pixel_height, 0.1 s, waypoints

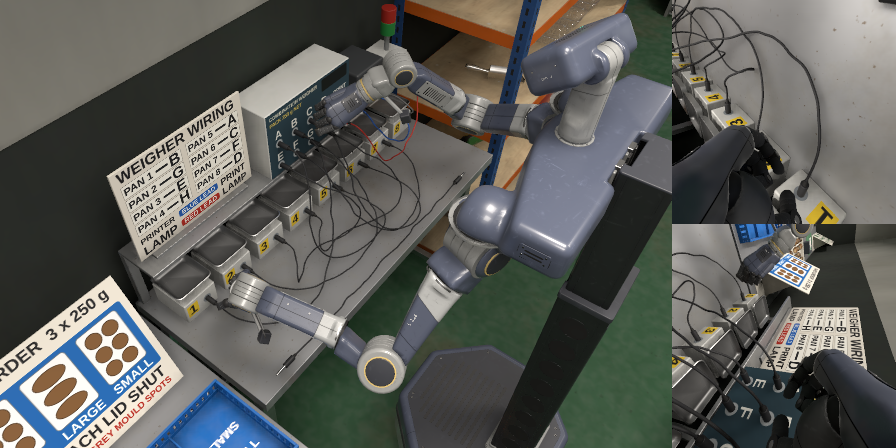R -37 894 1152, -56 71 44, -61 0 -79, 9, tips 17 30 107, 18 64 108, 7 44 74, -10 40 66, -21 39 60. L -266 1148 809, -74 64 20, -56 -42 -72, 9, tips 18 -30 107, 18 -64 107, 7 -43 75, -10 -40 66, -21 -39 60. Base. Camera 1236, 0 74 68, 100 1 0

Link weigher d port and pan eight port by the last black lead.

R333128343500500500501t500500500i500501500m500500500r500501500l500500500 L228301093503493500501t500501500i499501500m500500499r500500500l500500499 B500500500
